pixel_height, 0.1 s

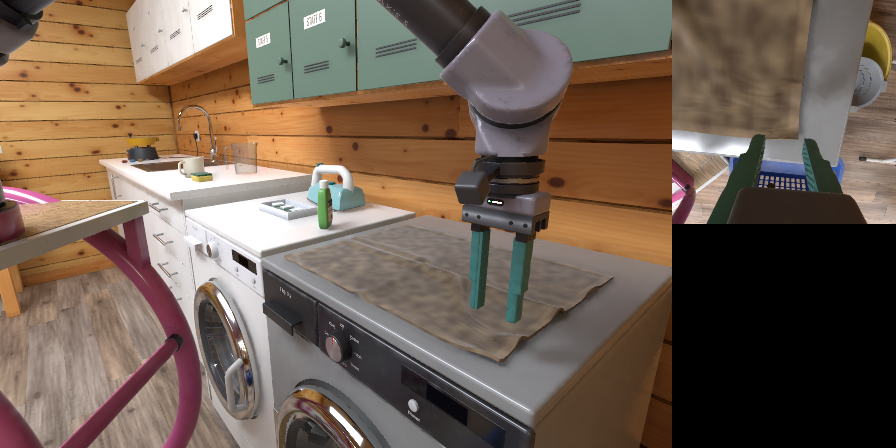R 184 215 405, 0 100 0, 62 0 -78, 34. Camera 284, -1 26 97, 100 3 0

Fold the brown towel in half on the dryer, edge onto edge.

R497325039500498500500
